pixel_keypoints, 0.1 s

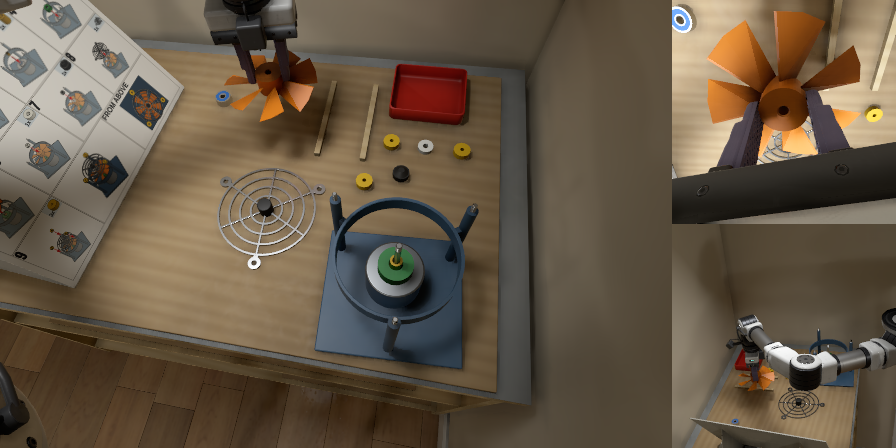R -102 -229 625, 7 45 89, 100 -7 -4, 40. Base. Camera 605, -6 -44 -90

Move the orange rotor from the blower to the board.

R414201615416297596446293597 B500500500
